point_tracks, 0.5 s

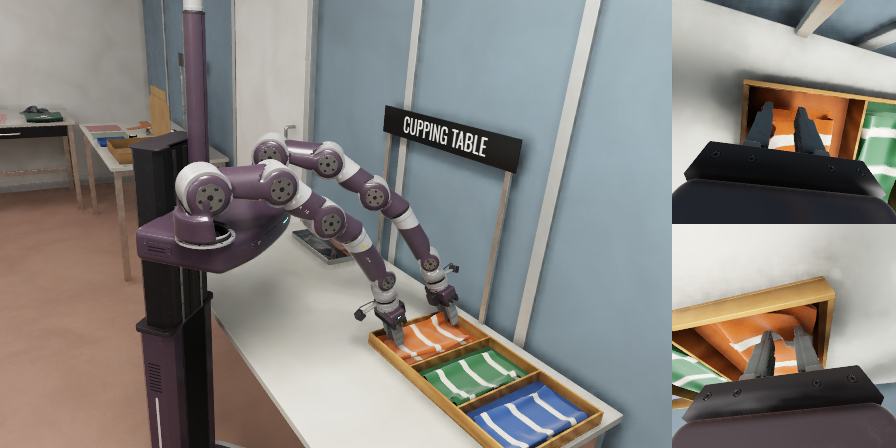R 175 337 1512, 22 85 47, -50 -32 81, 30. L 364 300 1628, 37 87 34, 47 14 -87, 32. Base. Camera 885, 6 -93 -36
0: (387.1, 305.4, 1.455)
1: (399.2, 341.0, 1.492)
2: (389.3, 332.7, 1.532)
10: (437.8, 286.0, 1.588)
11: (454.6, 319.4, 1.606)
12: (443.7, 314.5, 1.651)
base: (0.000, 0.000, 0.000)

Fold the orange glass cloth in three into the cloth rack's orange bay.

0: (387.2, 299.1, 1.450)
1: (399.3, 335.0, 1.486)
2: (389.4, 326.8, 1.526)
10: (436.1, 278.9, 1.589)
11: (452.8, 312.4, 1.607)
12: (442.0, 307.7, 1.652)
